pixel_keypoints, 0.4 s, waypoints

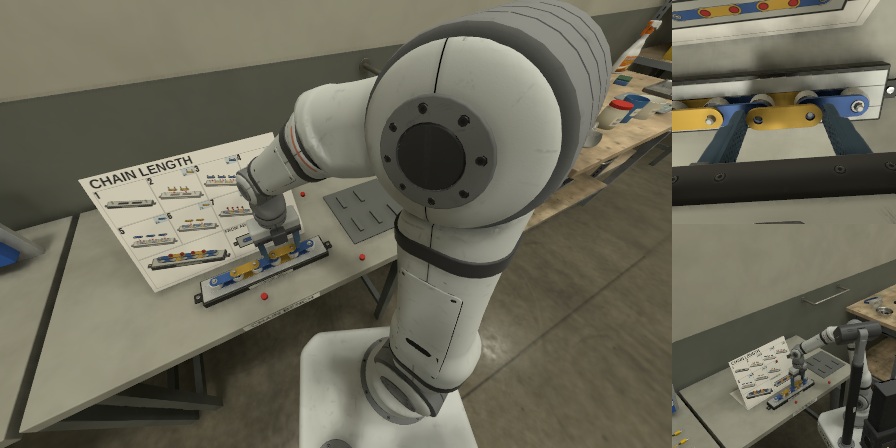R -142 65 603, 0 64 77, 89 -35 30, 74. Base. Camera 1434, 0 -64 -77

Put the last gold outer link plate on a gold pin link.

R437494515430548515461530510 B500500500
